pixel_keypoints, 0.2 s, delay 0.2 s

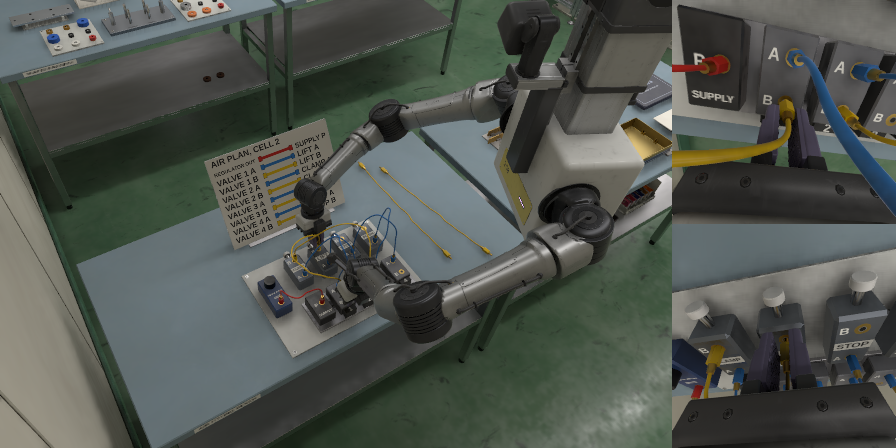R -62 48 1734, 7 79 61, 84 -38 38, 14. L 41 208 1600, -16 49 86, 84 -38 38, 14. Base. Camera 1422, 4 -65 -76

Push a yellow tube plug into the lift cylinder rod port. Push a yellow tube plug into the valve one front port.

R475478504475527505483522503 L522585504517607503509612505 B500500500
